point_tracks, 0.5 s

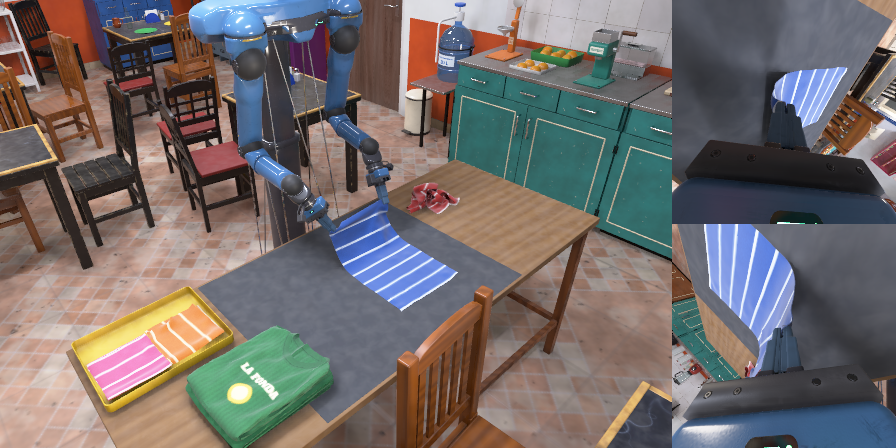R -16 16 1857, 62 68 39, -78 47 42, 2. L 192 -90 2002, 27 96 -3, 50 -17 -85, 2. Base. Camera 1981, -3 -83 -56
0: (309.6, 204.5, 1.811)
1: (332.9, 225.9, 1.853)
2: (328.2, 228.7, 1.862)
10: (375.3, 171.0, 2.005)
11: (385.3, 199.6, 1.992)
12: (382.0, 200.7, 2.011)
base: (0.000, 0.000, 0.000)

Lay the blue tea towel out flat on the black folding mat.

0: (300.0, 211.9, 1.886)
1: (321.9, 232.9, 1.929)
2: (317.9, 235.2, 1.938)
10: (364.9, 179.5, 2.079)
11: (373.9, 207.3, 2.069)
12: (371.1, 208.2, 2.086)
